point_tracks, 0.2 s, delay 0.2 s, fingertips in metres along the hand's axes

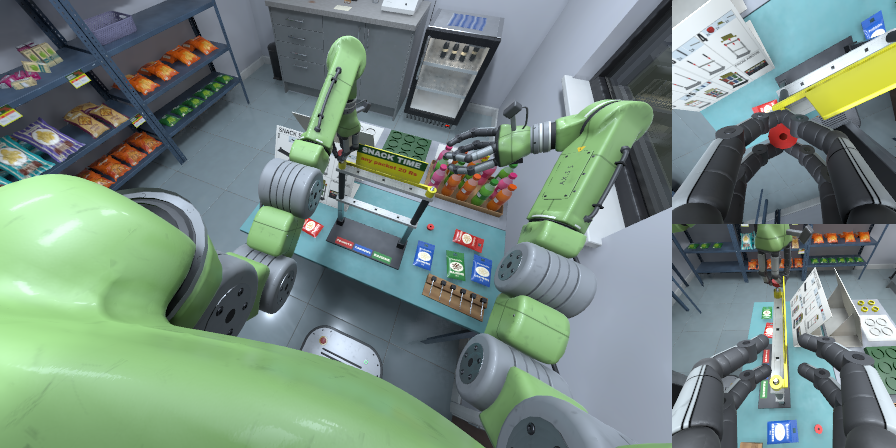R 298 -175 568, -74 0 67, 41 -78 46, 30, tips 19 -23 146, 18 23 147, -18 23 147, -18 -23 147. L 21 -220 699, 0 51 86, 59 69 -41, 0, tips 19 1 146, 18 -6 146, -18 -7 145, -18 7 147. Base. Camera 918, 0 -51 -86
0: (512.7, 142.5, 0.488)
1: (450.6, 160.4, 0.556)
2: (454.0, 147.7, 0.579)
3 thumb: (0.019, -0.023, 0.146)
4 index: (0.018, 0.023, 0.147)
5 middle: (-0.018, 0.023, 0.147)
6 ring: (-0.018, -0.023, 0.147)
10: (342.9, 117.2, 0.596)
11: (343.8, 154.3, 0.694)
12: (339.9, 150.7, 0.703)
13 thumb: (0.019, 0.001, 0.146)
14 index: (0.018, -0.006, 0.146)
15 middle: (-0.018, -0.007, 0.145)
16 ring: (-0.018, 0.007, 0.147)
base: (0.000, 0.000, 0.000)

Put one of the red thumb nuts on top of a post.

0: (512.6, 142.5, 0.488)
1: (450.6, 160.4, 0.556)
2: (454.0, 147.6, 0.579)
4 index: (0.018, 0.023, 0.146)
6 ring: (-0.018, -0.023, 0.146)
10: (342.6, 118.6, 0.599)
11: (343.5, 155.3, 0.698)
12: (339.7, 151.8, 0.707)
13 thumb: (0.019, -0.003, 0.144)
14 index: (0.018, 0.004, 0.142)
15 middle: (-0.018, 0.000, 0.142)
16 ring: (-0.018, -0.003, 0.142)
